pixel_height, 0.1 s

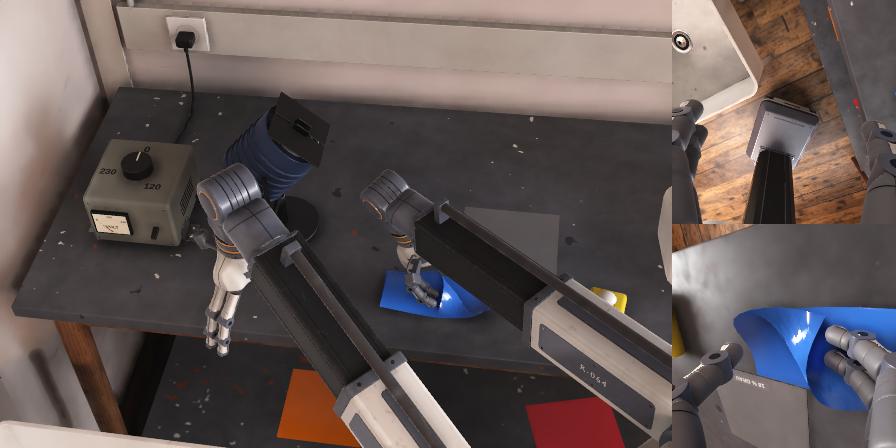R 125 1412 1161, 45 88 -12, -86 47 21, 69, tips 0 -43 146, 12 42 146, -12 42 147. L -194 1194 960, 0 100 0, 63 0 78, 126, tips 0 75 145, 12 -74 147, -12 -74 147. Camera 1453, -4 73 69, 100 6 0

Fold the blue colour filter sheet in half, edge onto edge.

R453291040500500500499t500500500i500500501m500499501 L250310259
